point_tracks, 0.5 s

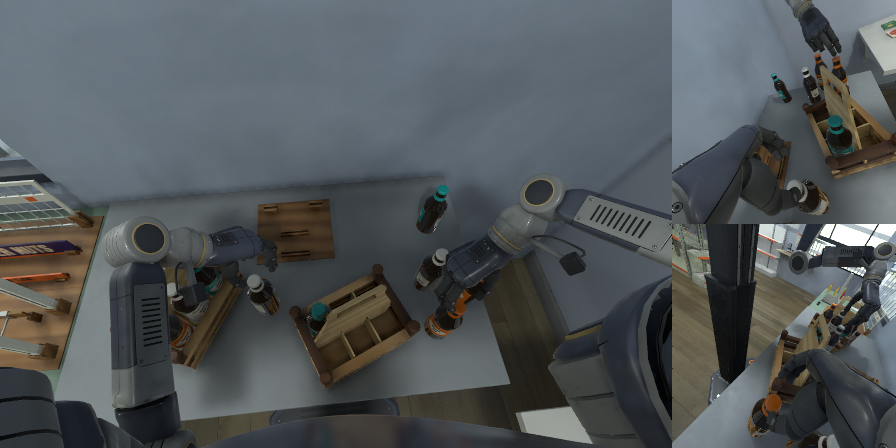R 251 147 638, 8 73 68, -96 23 -14, 48, tips 15 15 124, 24 78 125, 6 78 125, -10 41 66, -21 39 59. L -158 98 649, 10 59 80, -79 54 -30, 46, tips 15 -16 124, 24 -77 126, 7 -77 125, -10 -41 66, -21 -39 60. Base. Head -6 60. Camera 855, 0 -50 -87
0: (477.4, 257.6, 0.557)
1: (480.0, 293.9, 0.643)
2: (448.1, 303.3, 0.633)
3: (0.015, 0.015, 0.124)
4: (0.024, 0.078, 0.125)
5: (0.006, 0.078, 0.125)
6: (-0.010, 0.041, 0.066)
7: (-0.021, 0.039, 0.059)
10: (233.8, 238.8, 0.553)
11: (240.2, 282.3, 0.640)
12: (269.1, 262.7, 0.659)
13: (0.015, -0.016, 0.124)
14: (0.024, -0.077, 0.126)
15: (0.007, -0.077, 0.125)
16: (-0.010, -0.041, 0.066)
17: (-0.021, -0.039, 0.060)
base: (0.000, 0.000, 0.000)
head: (-0.100, 1.050)

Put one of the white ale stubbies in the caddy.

0: (477.6, 257.6, 0.557)
1: (480.2, 293.9, 0.643)
2: (448.2, 303.3, 0.633)
4: (0.024, 0.079, 0.125)
10: (227.5, 239.8, 0.575)
11: (234.0, 282.1, 0.660)
12: (262.4, 263.2, 0.681)
14: (0.023, -0.077, 0.126)
head: (-0.102, 1.049)
